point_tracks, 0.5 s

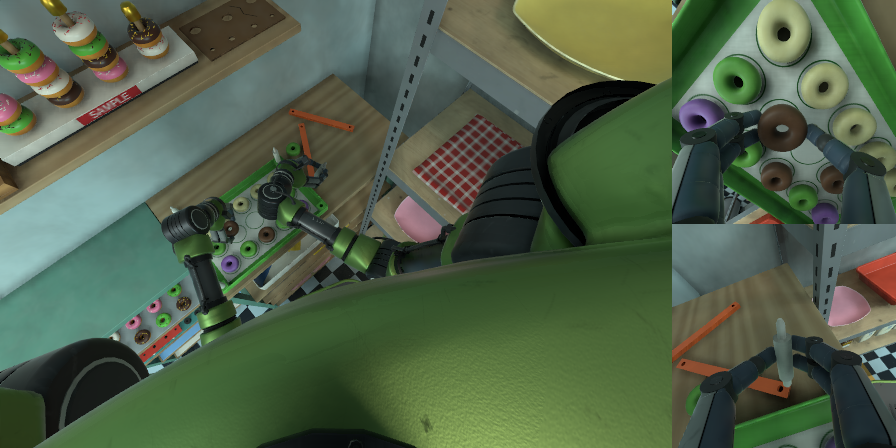R -51 -173 852, 66 -24 71, 48 86 -15, 10, tips 0 -14 144, 12 12 146, -12 14 146. L -335 12 839, -1 33 94, 9 -94 33, 45, tips 0 31 145, 12 -32 146, -12 -32 146. Base. Camera 848, 0 -33 -94
0: (289.9, 173.1, 0.767)
1: (316.8, 165.2, 0.855)
2: (321.3, 173.0, 0.850)
3: (0.000, -0.014, 0.144)
4: (0.012, 0.012, 0.146)
5: (-0.012, 0.014, 0.146)
10: (212.7, 212.6, 0.726)
11: (231.2, 217.0, 0.850)
12: (226.6, 236.6, 0.828)
13: (0.000, 0.031, 0.145)
14: (0.012, -0.032, 0.146)
15: (-0.012, -0.032, 0.146)
base: (0.000, 0.000, 0.000)

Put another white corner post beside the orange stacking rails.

0: (300.1, 144.1, 0.773)
1: (319.0, 151.6, 0.883)
2: (320.7, 157.1, 0.880)
3: (0.000, 0.011, 0.131)
4: (0.012, -0.010, 0.136)
5: (-0.012, -0.006, 0.137)
10: (187.0, 192.1, 0.729)
11: (210.6, 202.2, 0.850)
12: (202.7, 215.9, 0.834)
13: (0.000, 0.019, 0.142)
14: (0.012, -0.022, 0.144)
15: (-0.012, -0.022, 0.144)
